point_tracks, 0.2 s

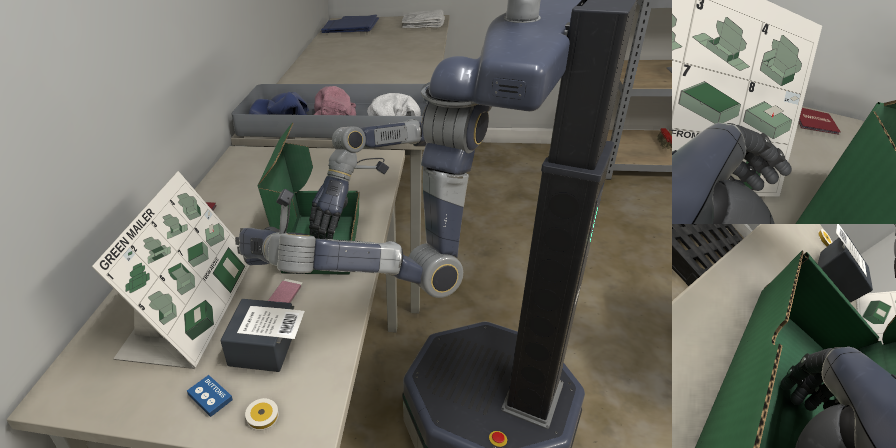R -10 18 1400, -11 80 59, -29 54 -79, 58, tips 12 15 123, 20 92 125, 4 84 125, -12 86 121, -27 88 109. L -154 23 1212, 15 -8 99, 99 -1 -15, 50, tips 16 -16 125, 21 -80 125, 4 -81 125, -13 -81 122, -27 -83 109. Base. Camera 812, -8 -83 -56
0: (336.5, 191.2, 1.329)
1: (335.6, 221.9, 1.431)
2: (326.7, 238.5, 1.370)
3: (0.012, 0.015, 0.123)
4: (0.020, 0.092, 0.125)
5: (0.004, 0.084, 0.125)
6: (-0.012, 0.086, 0.121)
7: (-0.027, 0.088, 0.109)
10: (249.8, 239.0, 1.094)
11: (281.5, 233.3, 1.207)
12: (251.3, 233.4, 1.217)
13: (0.016, -0.016, 0.125)
14: (0.021, -0.080, 0.125)
15: (0.004, -0.081, 0.125)
16: (-0.013, -0.081, 0.122)
17: (-0.027, -0.083, 0.109)
base: (0.000, 0.000, 0.000)

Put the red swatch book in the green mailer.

0: (336.7, 196.3, 1.340)
1: (336.7, 225.5, 1.444)
2: (327.6, 243.1, 1.382)
3: (0.015, 0.011, 0.124)
4: (0.021, 0.085, 0.126)
5: (0.004, 0.085, 0.125)
7: (-0.027, 0.087, 0.109)
10: (248.1, 240.8, 1.092)
11: (280.4, 234.9, 1.205)
12: (249.4, 235.0, 1.216)
13: (0.015, -0.014, 0.125)
15: (0.004, -0.080, 0.125)
17: (-0.028, -0.083, 0.109)
